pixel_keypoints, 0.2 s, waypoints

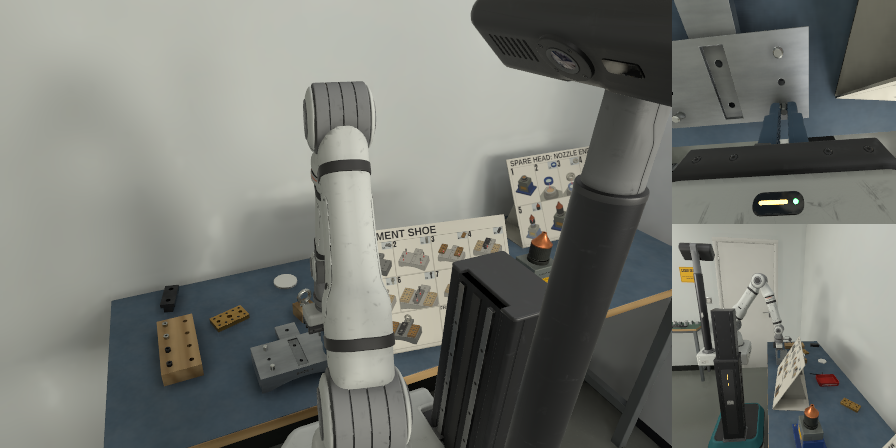R -13 281 1046, 0 88 48, 93 -18 32, 8. Base. Camera 806, 0 -88 -47

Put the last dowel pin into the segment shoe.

R493621502489685503497682501
